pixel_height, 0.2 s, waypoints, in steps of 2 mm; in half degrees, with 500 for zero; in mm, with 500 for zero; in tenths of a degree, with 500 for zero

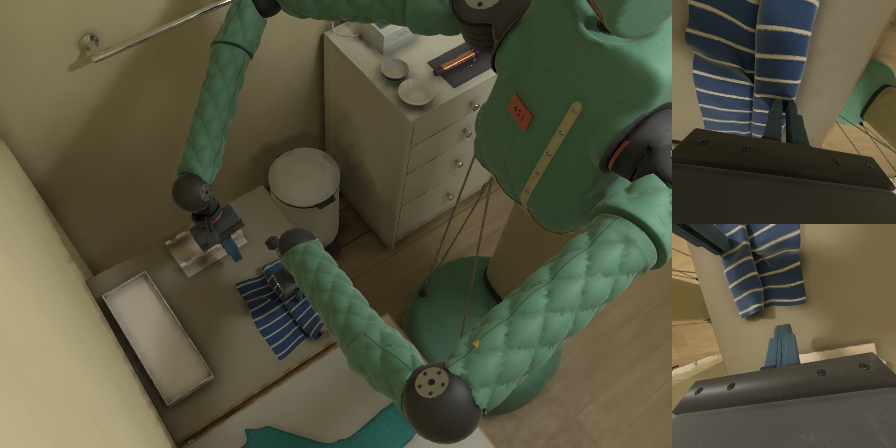R -229 1365 757, 36 90 -25, -82 18 -54, 0. L -72 1391 671, 0 100 -1, 83 0 55, 7. Base. Camera 2224, 0 85 53, 100 0 0

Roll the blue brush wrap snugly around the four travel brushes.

R235254429500500500505 L301293415500500500501 B500500500
